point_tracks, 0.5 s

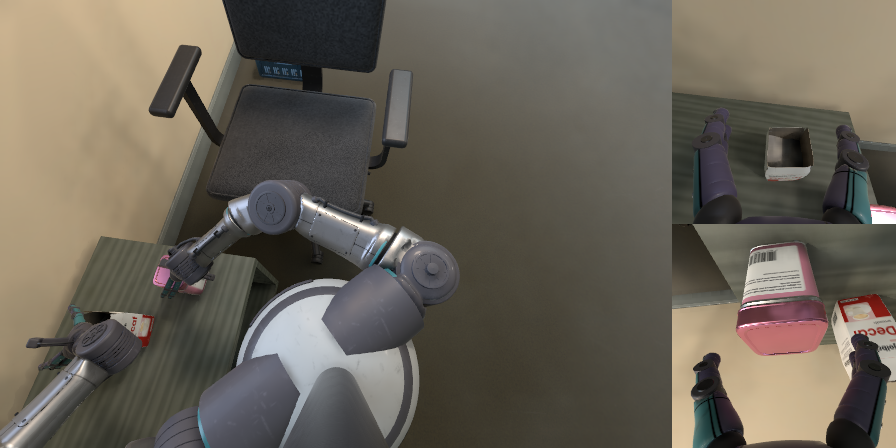R -372 109 686, -58 21 79, -16 92 -36, 83, tips 0 -58 91, 8 57 92, -8 58 92. L -494 202 532, -88 9 47, 10 -93 36, 83, tips 0 50 96, 8 -49 97, -8 -49 97. Camera 813, 0 -36 -93
0: (184.1, 265.1, 0.592)
1: (182.2, 248.8, 0.704)
2: (166.6, 292.4, 0.668)
3: (0.000, -0.058, 0.091)
4: (0.008, 0.057, 0.092)
5: (-0.008, 0.058, 0.092)
10: (93.1, 342.2, 0.475)
11: (72.2, 306.1, 0.550)
12: (47.3, 367.3, 0.513)
13: (0.000, 0.050, 0.096)
14: (0.008, -0.049, 0.097)
15: (-0.008, -0.049, 0.097)

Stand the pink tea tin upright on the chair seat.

0: (184.5, 267.7, 0.624)
1: (184.6, 252.2, 0.739)
2: (169.7, 293.8, 0.702)
10: (93.0, 342.2, 0.475)
11: (72.1, 306.0, 0.550)
12: (47.2, 367.3, 0.513)
